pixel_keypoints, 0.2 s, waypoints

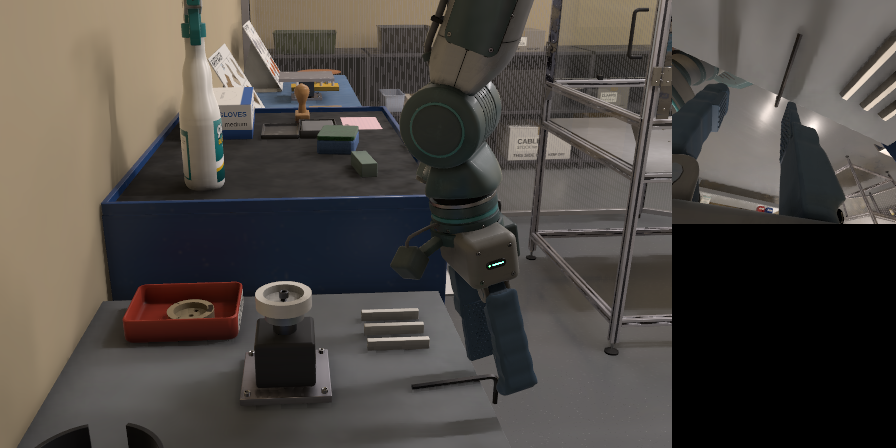R 153 128 704, 20 90 38, -23 -33 92, 64. Camera 392, 0 -94 -34

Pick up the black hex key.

R631529500664715500630655500
